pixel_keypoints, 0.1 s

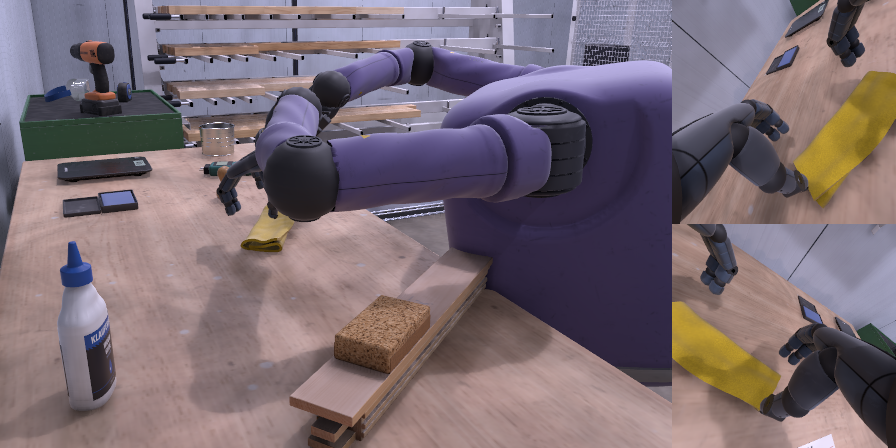R -109 -83 1215, -1 96 29, -100 -3 9, 59, tips 17 3 105, 26 78 106, 7 78 106. L -143 -27 1063, 1 93 36, 94 11 -31, 59, tips 17 -3 106, 26 -77 106, 7 -77 106. Camera 389, 0 -95 -32

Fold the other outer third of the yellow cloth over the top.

R448326497472418498427417500t500495500i500504500m500504500 L413354489440464485394455489t500505500i500495500m500495500
